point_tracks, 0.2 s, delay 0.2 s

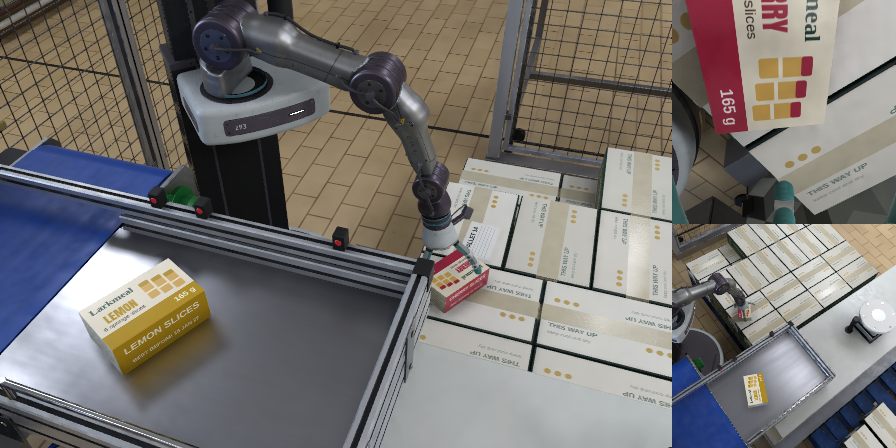R 237 94 1364, 22 77 60, 13 58 -80, 119, tips 0 -72 122, 63 36 121, -62 36 121. Camera 1480, -4 -75 -66
0: (436.7, 223.5, 1.293)
1: (435.1, 246.5, 1.420)
2: (452.6, 287.2, 1.308)
3: (0.000, -0.072, 0.122)
4: (0.063, 0.036, 0.121)
5: (-0.062, 0.036, 0.121)

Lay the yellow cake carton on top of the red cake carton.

0: (437.7, 215.2, 1.278)
1: (435.9, 239.2, 1.405)
2: (453.6, 279.7, 1.293)
3: (0.000, -0.073, 0.121)
4: (0.062, 0.036, 0.121)
